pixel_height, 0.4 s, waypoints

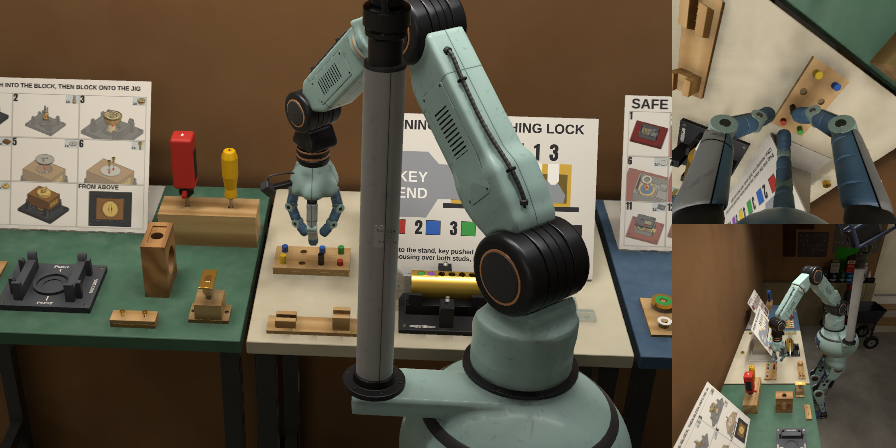R -32 1060 1684, 0 100 0, 5 0 100, 23, tips 0 -20 147, 17 10 146, -17 10 146. Base. Camera 1163, 0 53 85, 100 -1 0

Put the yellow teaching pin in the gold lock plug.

R284241063501500501501i500500500m500500500
